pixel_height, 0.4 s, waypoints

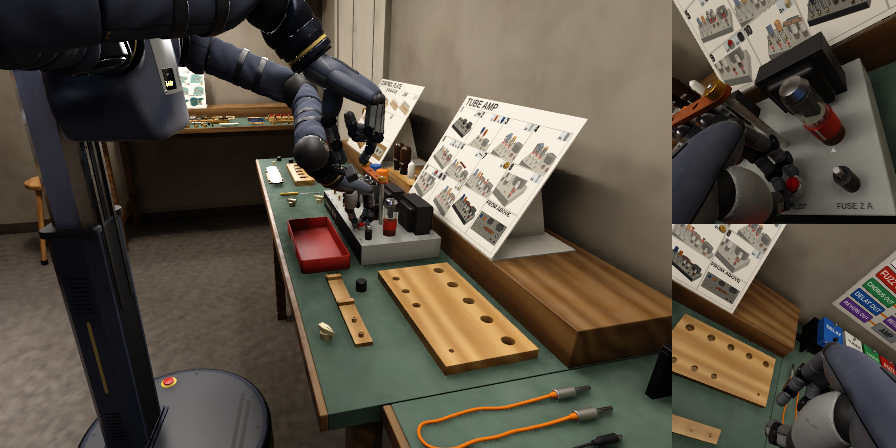R 24 138 588, 0 100 0, 100 0 6, 6, tips 15 32 124, 15 62 125, 6 43 74, -10 40 66, -21 39 60. L 55 381 924, 8 99 7, -78 11 -62, 1, tips 8 -41 124, 24 -62 125, 6 -52 124, -9 -40 59, -21 -39 54. Base. Camera 450, 0 38 92, 100 0 0

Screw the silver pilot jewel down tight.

R353154311500500500501t500500500i500500500m500500500r500500500l500500500 L359223069500511500507t500505500i500495500m500496501r500500501l500500501 B500500500
